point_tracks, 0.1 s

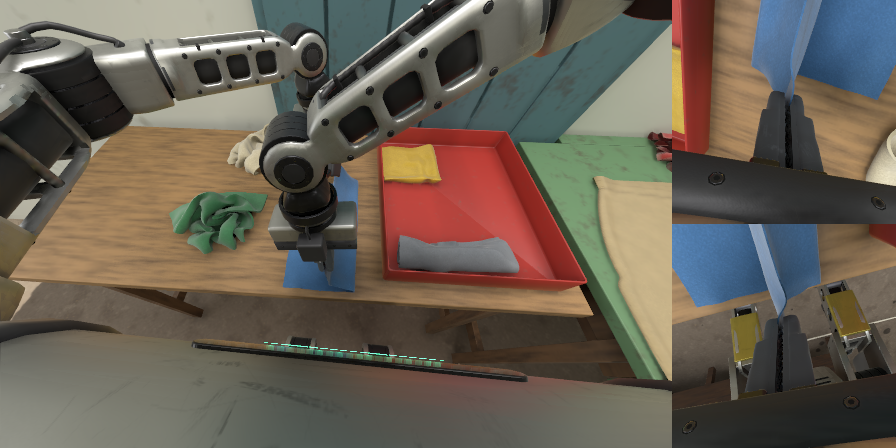R -17 66 377, 11 65 75, 99 -3 -12, 2. L -3 -161 519, 23 50 83, -97 7 23, 2. Base. Head 5 58. Camera 1269, 0 -53 -85
0: (311.4, 213.5, 0.287)
1: (318.5, 262.1, 0.378)
2: (331.4, 262.0, 0.376)
10: (318.8, 104.6, 0.419)
11: (329.3, 154.2, 0.521)
12: (338.5, 152.9, 0.516)
base: (0.000, 0.000, 0.000)
head: (0.088, 1.011)

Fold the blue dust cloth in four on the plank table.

0: (289.7, 222.9, 0.309)
1: (303.9, 266.4, 0.401)
2: (316.5, 266.2, 0.397)
10: (299.7, 117.8, 0.446)
11: (318.2, 162.0, 0.545)
12: (326.5, 160.1, 0.539)
